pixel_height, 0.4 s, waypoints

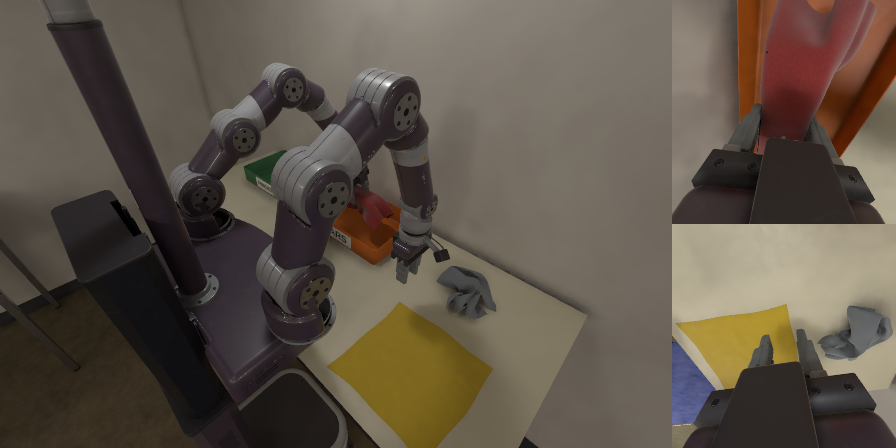R 169 619 568, 0 100 0, 72 0 69, 36. L 64 622 951, 20 96 18, -70 27 -66, 61. Base. Camera 760, -2 62 78, 100 3 0

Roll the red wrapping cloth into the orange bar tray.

R406272141 L367194115518500483493 B500500500
